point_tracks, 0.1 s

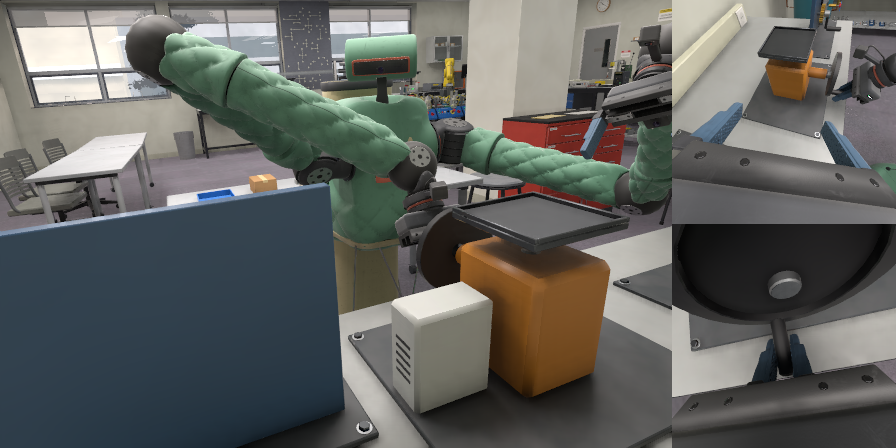R 188 94 693, 26 94 -23, -93 17 -33, 18. L 427 -118 607, -55 77 -32, -48 2 88, 110. Camera 1242, -6 -94 -32
0: (426.0, 211.9, 0.721)
1: (457.8, 277.0, 0.699)
2: (438.5, 282.0, 0.687)
10: (654.2, 86.7, 0.646)
11: (584.1, 149.5, 0.664)
12: (683.3, 132.2, 0.550)

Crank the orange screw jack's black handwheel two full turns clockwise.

0: (440.0, 196.9, 0.723)
1: (471.4, 261.3, 0.702)
2: (454.0, 265.7, 0.690)
10: (654.1, 86.7, 0.647)
11: (584.1, 149.4, 0.665)
12: (683.2, 131.9, 0.551)
